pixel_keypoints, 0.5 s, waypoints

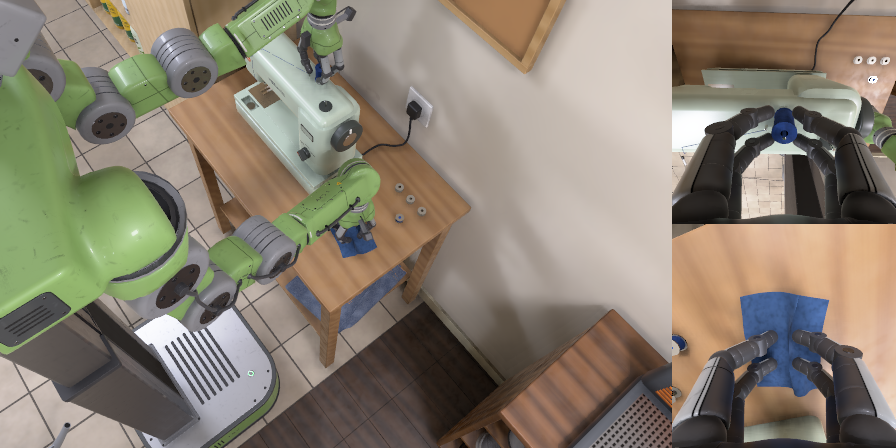R 41 17 1419, -3 45 89, -92 33 -20, 15, tips 18 -14 146, 18 17 146, -18 17 146, -18 -16 146. L -35 -355 1280, -4 45 89, 62 71 -33, 19, tips 18 16 147, 18 -19 147, -18 -19 147, -18 19 147. Camera 1831, 3 -45 -89

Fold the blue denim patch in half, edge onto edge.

R518477500518507499511511501t500509500i500493500m500493500r500507500 L485211500487274502481265498t500490500i500509500m500509500r500491500
